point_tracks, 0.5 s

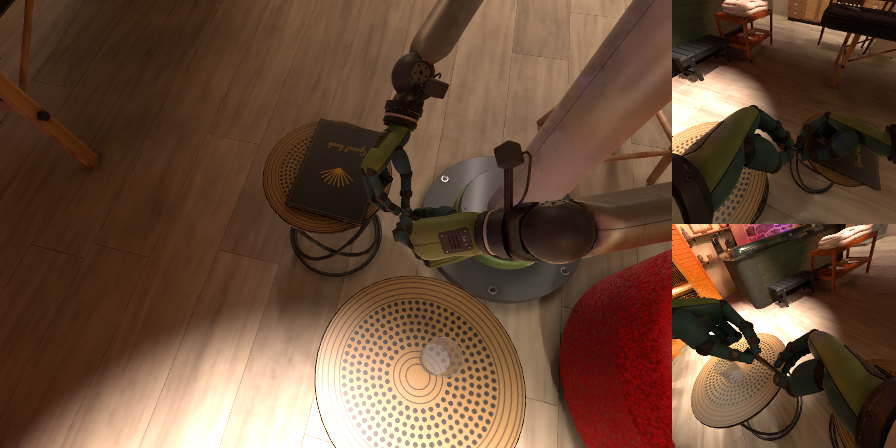R 112 -34 664, 36 88 30, -90 41 -13, 5, tips 16 36 124, 24 57 125, 7 55 126, -10 43 56, -22 42 51. L 127 -13 608, -14 -25 96, 92 -39 3, 2, tips 15 -38 124, 23 -51 124, 6 -57 125, -10 -40 63, -21 -40 57. Camera 1247, -6 -39 -92
0: (375.1, 140.4, 0.628)
1: (403.5, 201.2, 0.666)
2: (391.1, 206.9, 0.662)
3: (0.016, 0.036, 0.124)
4: (0.024, 0.057, 0.125)
5: (0.007, 0.055, 0.126)
6: (-0.010, 0.043, 0.056)
7: (-0.022, 0.042, 0.051)
10: (443.0, 236.1, 0.494)
11: (418.2, 212.4, 0.609)
12: (406.2, 217.5, 0.608)
13: (0.015, -0.038, 0.124)
14: (0.023, -0.051, 0.124)
15: (0.006, -0.057, 0.125)
16: (-0.010, -0.040, 0.063)
17: (-0.021, -0.040, 0.057)

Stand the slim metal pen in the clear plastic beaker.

0: (375.1, 140.3, 0.628)
1: (404.9, 200.5, 0.666)
2: (389.5, 207.5, 0.662)
3: (0.016, 0.032, 0.124)
4: (0.024, 0.060, 0.125)
5: (0.007, 0.058, 0.125)
7: (-0.021, 0.041, 0.051)
10: (443.1, 236.3, 0.493)
11: (417.8, 212.7, 0.608)
12: (406.7, 217.5, 0.608)
13: (0.016, -0.047, 0.121)
14: (0.023, -0.049, 0.124)
15: (0.006, -0.049, 0.122)
16: (-0.010, -0.040, 0.058)
17: (-0.021, -0.040, 0.054)
